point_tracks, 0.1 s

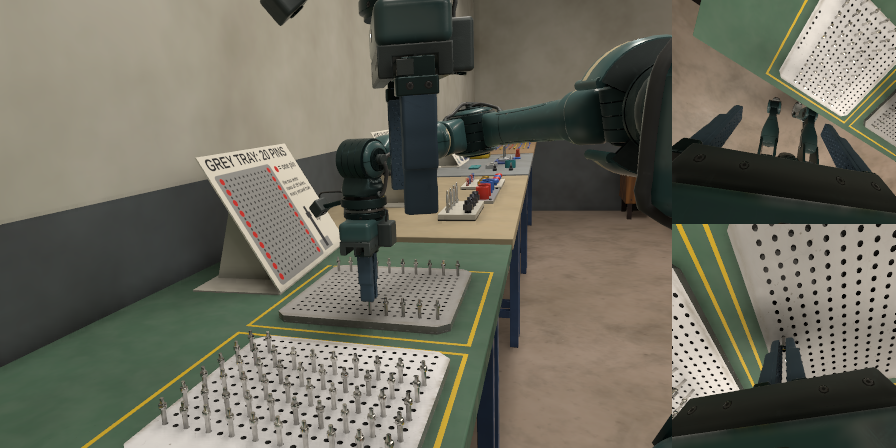R 52 107 834, 7 98 19, 35 -20 91, 7. L 56 -30 395, 7 98 19, 3 -20 98, 110. Base. Camera 319, -7 -98 -19
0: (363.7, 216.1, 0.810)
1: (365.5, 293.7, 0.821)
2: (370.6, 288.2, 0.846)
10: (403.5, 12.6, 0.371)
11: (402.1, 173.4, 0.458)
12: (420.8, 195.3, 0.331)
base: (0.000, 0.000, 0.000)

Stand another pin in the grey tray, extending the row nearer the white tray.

0: (363.3, 213.0, 0.810)
1: (365.7, 290.0, 0.824)
2: (369.5, 286.0, 0.842)
10: (403.6, 12.0, 0.371)
11: (402.2, 172.9, 0.458)
12: (421.0, 194.7, 0.331)
